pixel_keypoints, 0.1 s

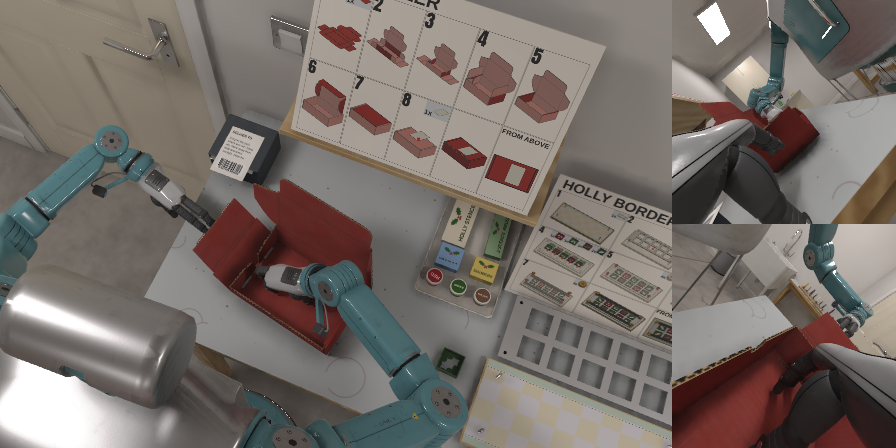R -107 136 1463, -6 29 96, -92 -38 6, 71, tips 16 -9 123, 21 63 126, 4 90 125. L -305 -6 1486, 39 58 71, -74 -27 62, 96, tips 15 13 123, 21 -104 125, 4 -106 125. Base. Camera 2281, 0 -39 -92

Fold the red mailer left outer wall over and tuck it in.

R449579494471612494428583495t498510502i500533500m500507500 L322441500t500500500i500498499m500500500 B500500500
